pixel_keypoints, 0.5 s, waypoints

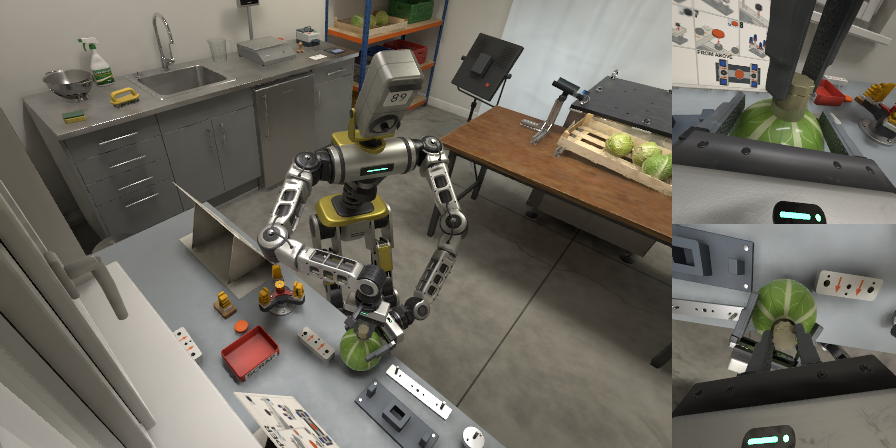R 77 298 1024, -5 77 64, -93 -26 24, 31. L 66 340 1053, -87 39 -29, -48 -58 65, 103. Base. Camera 1041, 4 -76 -65

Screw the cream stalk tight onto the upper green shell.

R531616501528660502526651504 L556646506512654504532701511 B500500500
